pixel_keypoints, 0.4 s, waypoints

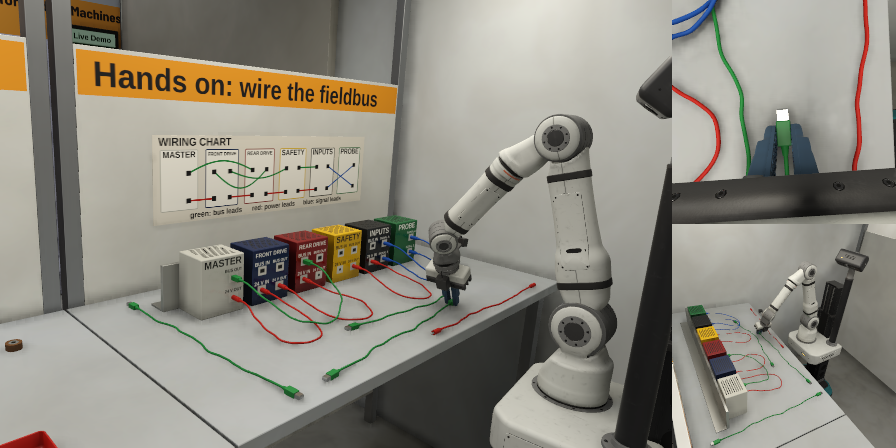R 322 210 1445, 23 79 56, 80 17 -57, 14. Base. Camera 510, 6 -98 -21

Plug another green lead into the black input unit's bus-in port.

R608532503605579502613580510
